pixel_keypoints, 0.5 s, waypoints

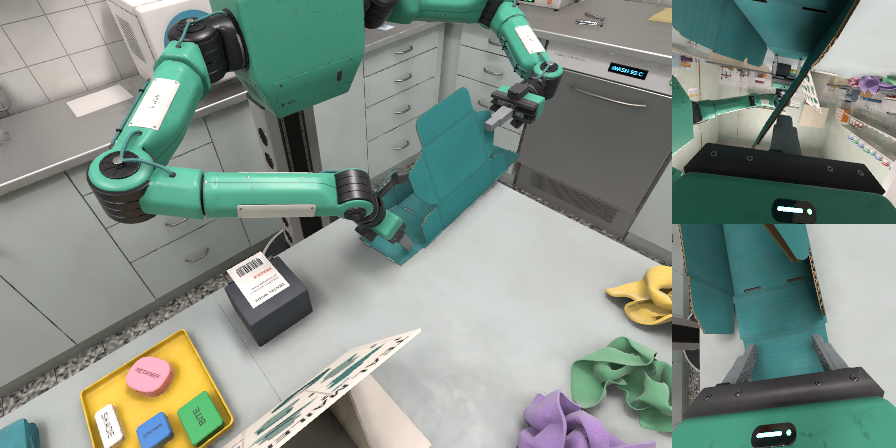R 124 24 845, 46 37 81, 66 46 -59, 81. L 360 -230 883, -75 59 -29, 62 49 -61, 0. Camera 625, -10 -72 -68

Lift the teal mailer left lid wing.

R534488512537503513572539509 L656318558629360566623356565
